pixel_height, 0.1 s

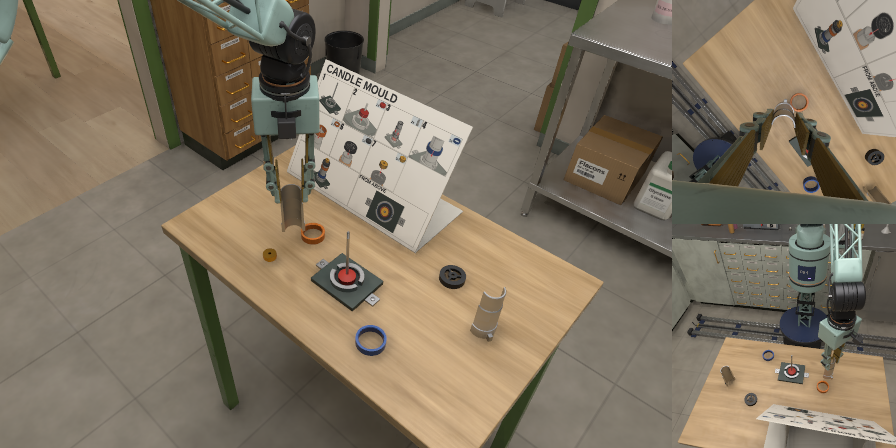R -91 737 868, -1 100 0, 100 1 8, 43. Camera 897, 0 69 72, 100 0 0

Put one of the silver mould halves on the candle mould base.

R295192161500483500495
